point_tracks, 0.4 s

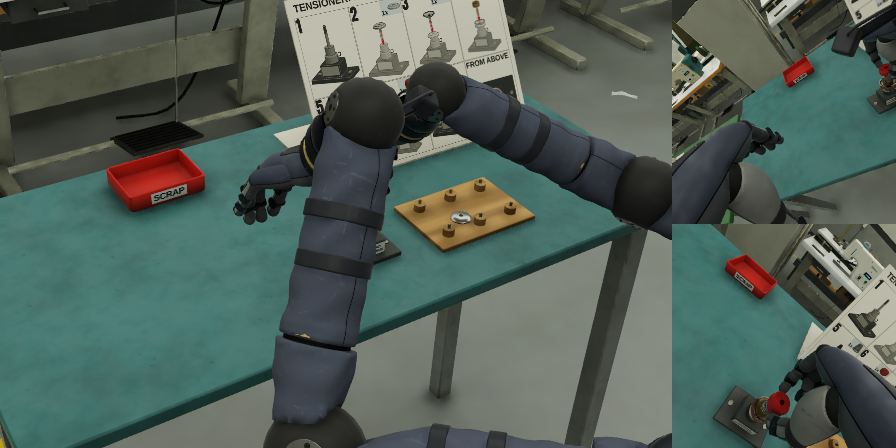R 45 -48 1350, -2 82 57, -58 -48 66, 15, tips 15 26 125, 15 68 125, 6 43 74, -10 40 66, -22 40 59. L -38 8 1066, -2 82 58, 67 44 -60, 96, tips 15 12 123, 21 -106 124, 4 -106 125, -13 -107 122, -28 -104 102. Base. Camera 852, 3 -82 -58
0: (370.9, 113.5, 1.281)
1: (374.5, 194.7, 1.338)
2: (359.6, 183.4, 1.361)
3: (0.015, 0.026, 0.125)
4: (0.015, 0.068, 0.125)
5: (0.006, 0.043, 0.074)
6: (-0.010, 0.040, 0.066)
7: (-0.022, 0.040, 0.059)
10: (301.7, 136.8, 0.996)
11: (336.2, 254.6, 1.031)
12: (268.4, 207.9, 1.100)
13: (0.015, 0.012, 0.123)
14: (0.021, -0.106, 0.124)
15: (0.004, -0.106, 0.125)
16: (-0.013, -0.107, 0.122)
17: (-0.028, -0.104, 0.102)
base: (0.000, 0.000, 0.000)

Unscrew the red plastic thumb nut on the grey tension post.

0: (371.0, 113.5, 1.281)
1: (371.4, 192.2, 1.343)
2: (362.8, 185.7, 1.356)
3: (0.016, 0.040, 0.121)
4: (0.017, 0.054, 0.122)
5: (0.006, 0.043, 0.071)
6: (-0.010, 0.040, 0.063)
7: (-0.021, 0.040, 0.056)
10: (301.6, 136.8, 0.996)
11: (336.1, 254.7, 1.031)
12: (268.3, 207.9, 1.100)
